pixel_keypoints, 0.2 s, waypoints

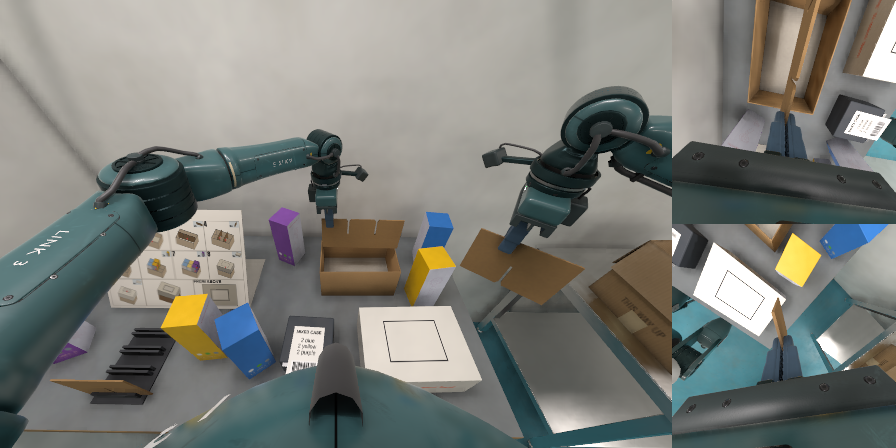R 305 36 397, 0 74 67, 62 -53 58, 2. L -17 -6 607, 4 74 67, -2 67 -74, 2. Base. Head 0 42. Camera 647, 0 -74 -67

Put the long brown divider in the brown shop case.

R713442501669533504671524496 L490441557493497554494492543 B500500500 E501500
